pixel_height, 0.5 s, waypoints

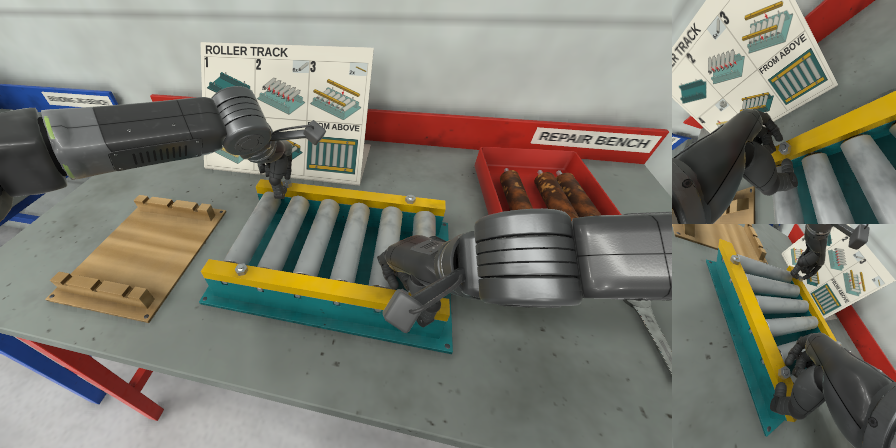R 85 396 245, 1 100 0, -45 1 89, 17, tips 17 24 106, 17 70 108, 6 43 74, -10 40 66, -21 39 59. L -117 396 514, 0 100 0, -7 0 -100, 17, tips 17 -24 107, 17 -70 108, 6 -43 74, -10 -40 66, -21 -39 60. Base. Camera 466, -2 70 71, 100 3 0

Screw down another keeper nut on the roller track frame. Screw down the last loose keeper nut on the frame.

R401298070500414501499t500500500m499500500r500500500l500500500 L285187069500412500500t500500500i501499500m500500500r500500500l500500500 B500500500
